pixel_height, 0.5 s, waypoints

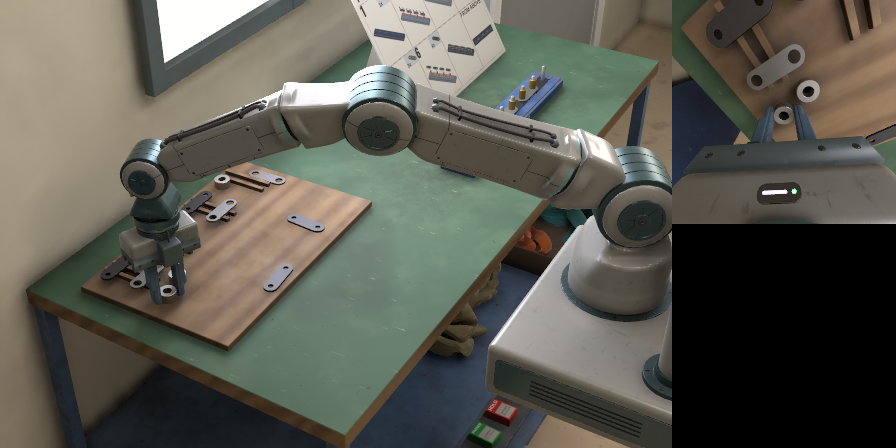R -283 1031 1281, 0 100 -1, 83 0 56, 28. Base. Camera 1058, -1 58 82, 100 2 0

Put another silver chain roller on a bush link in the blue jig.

R167282042501500501489 B500500500
